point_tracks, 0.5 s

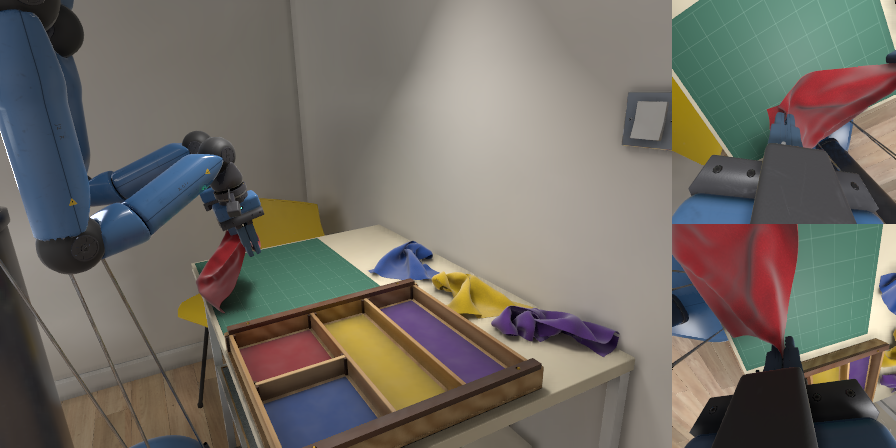R -187 55 1021, 25 88 41, 88 -39 28, 6. L -258 13 1164, 34 90 27, -24 36 -90, 2. Base. Camera 1286, -7 -95 -31
0: (233.3, 199.6, 0.972)
1: (246.3, 249.8, 1.018)
2: (257.1, 245.2, 1.025)
10: (214.9, 184.7, 1.131)
11: (232.4, 229.6, 1.154)
12: (236.2, 226.4, 1.174)
base: (0.000, 0.000, 0.000)

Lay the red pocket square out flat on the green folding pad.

0: (259.2, 206.8, 1.000)
1: (269.2, 256.0, 1.043)
2: (277.3, 252.9, 1.049)
10: (236.8, 191.3, 1.157)
11: (250.6, 236.2, 1.177)
12: (254.2, 233.0, 1.199)
